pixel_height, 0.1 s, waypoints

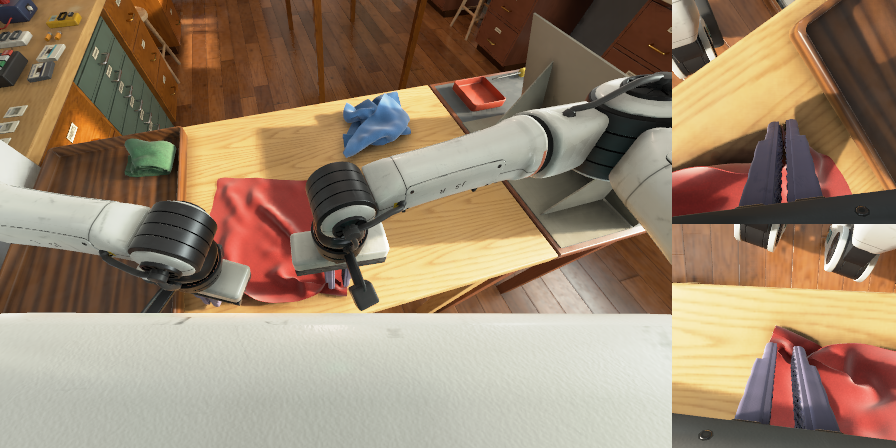R 4 472 151, 0 100 0, -99 0 -17, 16. L -226 477 119, -26 96 2, -95 -26 19, 6. Base. Head 0 60. Camera 506, 0 87 50, 100 0 0

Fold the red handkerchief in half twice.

R338281034500500500503 L212297029497500501514 B500500500 E500499
